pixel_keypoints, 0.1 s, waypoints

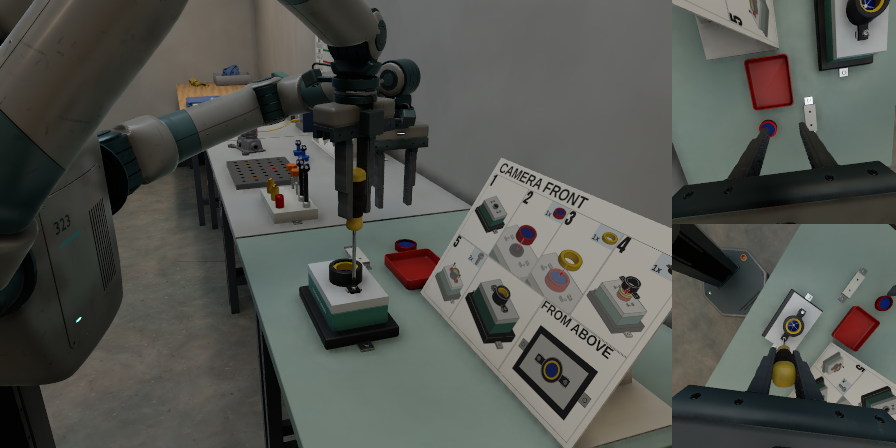R 29 -27 822, 0 93 37, 74 -26 63, 29. L 125 -52 1123, 0 93 37, -95 12 -28, 56. Base. Camera 511, -1 -93 -37

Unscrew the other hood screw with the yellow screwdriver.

R518370502508484506526475498 L559383500541466499572461500 B500500500
